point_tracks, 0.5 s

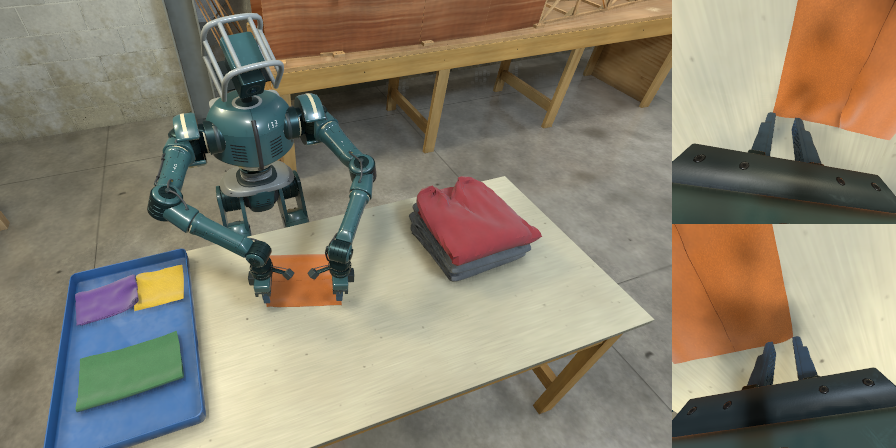R -224 233 1320, 0 70 71, 5 71 -70, 25. L 10 227 1327, -1 70 71, -5 -71 70, 24. Base. Camera 1938, 0 -71 -70
0: (261.6, 271.8, 1.235)
1: (266.6, 288.9, 1.336)
2: (265.7, 300.4, 1.304)
10: (338.7, 269.5, 1.242)
11: (337.6, 286.6, 1.343)
12: (338.4, 297.9, 1.312)
base: (0.000, 0.000, 0.000)

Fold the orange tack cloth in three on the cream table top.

0: (263.1, 276.5, 1.228)
1: (268.1, 293.3, 1.329)
2: (267.1, 305.0, 1.297)
10: (338.2, 275.4, 1.230)
11: (337.2, 292.3, 1.331)
12: (337.9, 303.8, 1.299)
